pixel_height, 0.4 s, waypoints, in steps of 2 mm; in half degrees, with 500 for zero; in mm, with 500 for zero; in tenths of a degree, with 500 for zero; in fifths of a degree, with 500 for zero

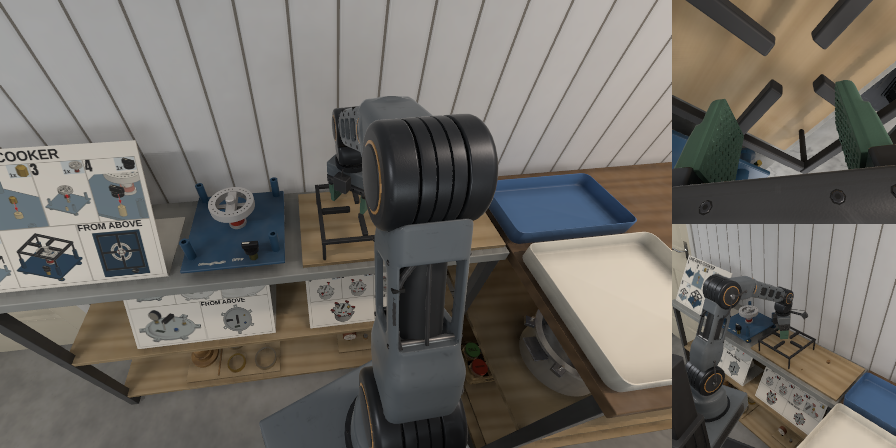R 35 491 539, 2 100 3, 83 0 -56, 68. Base. Head -27 47. Camera 1408, 0 73 68, 100 0 0

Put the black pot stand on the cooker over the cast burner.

R359196457497508502500
